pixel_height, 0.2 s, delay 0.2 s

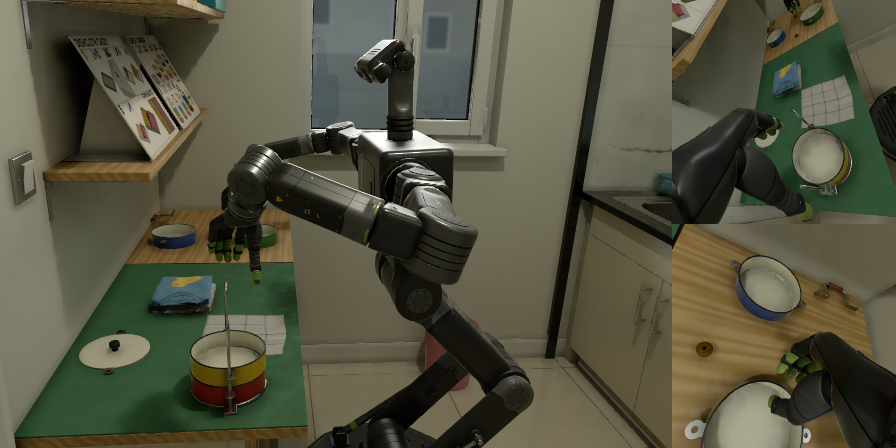R -330 604 1923, 18 98 -11, -93 20 31, 29, tips 15 25 124, 21 70 125, 4 69 125, -13 70 122, -27 71 110. L -156 404 978, 0 100 0, 48 0 -87, 96, tips 15 12 123, 21 -106 124, 4 -106 125, -13 -107 122, -28 -104 102. Base. Camera 700, 1 31 95, 100 -3 0

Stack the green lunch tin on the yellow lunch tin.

R236213100501500500500t500500500i500501500m500501500r500500500l500500500 L243266295501500500500 B500489500
